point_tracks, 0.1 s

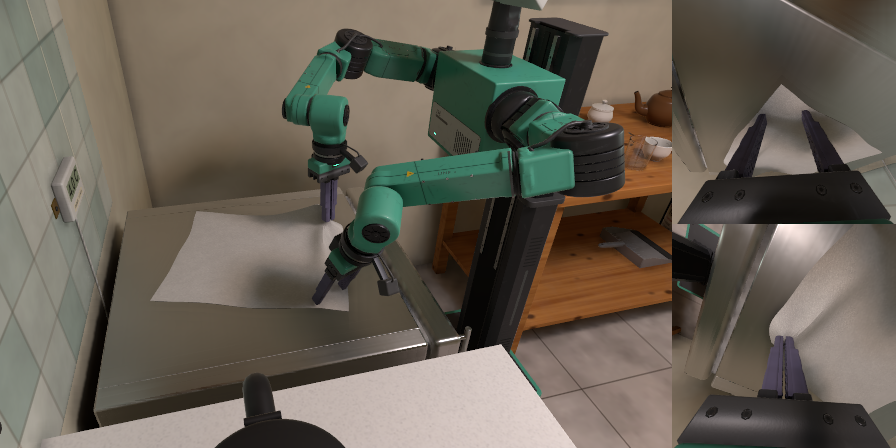R -17 -20 1034, -2 83 55, -78 33 -54, 3. L -9 121 872, -31 57 76, -75 35 -57, 52. Camera 598, 2 -83 -55
0: (328.2, 163.9, 0.968)
1: (331.4, 212.2, 1.040)
2: (323.2, 215.6, 1.028)
10: (352.5, 254.8, 0.781)
11: (315.1, 297.8, 0.852)
12: (344.6, 281.0, 0.892)

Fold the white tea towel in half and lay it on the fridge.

0: (327.8, 164.2, 0.968)
1: (331.6, 212.3, 1.041)
2: (322.3, 216.1, 1.027)
10: (353.0, 258.1, 0.786)
11: (318.5, 299.5, 0.860)
12: (343.7, 284.8, 0.895)
